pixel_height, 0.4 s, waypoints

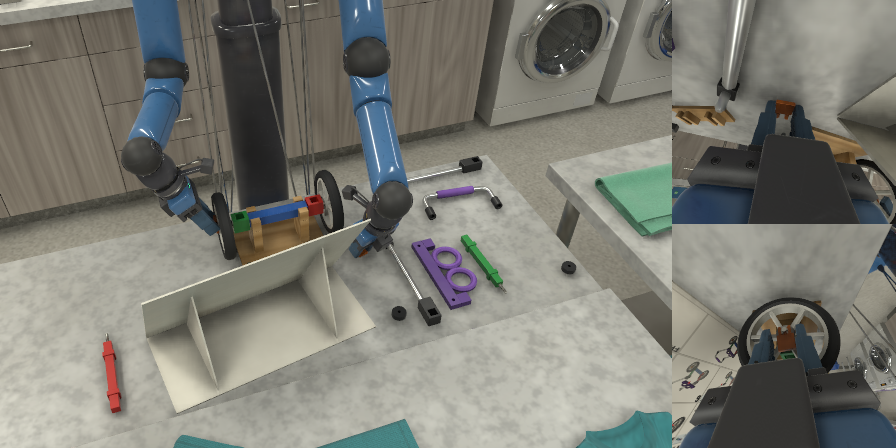R -269 958 1036, 46 88 11, -33 5 94, 31. L 58 1041 1044, -25 91 33, -80 0 -60, 23. Base. Camera 1062, 0 68 73, 100 0 0

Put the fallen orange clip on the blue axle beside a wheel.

R209222104 L365226069489515517494
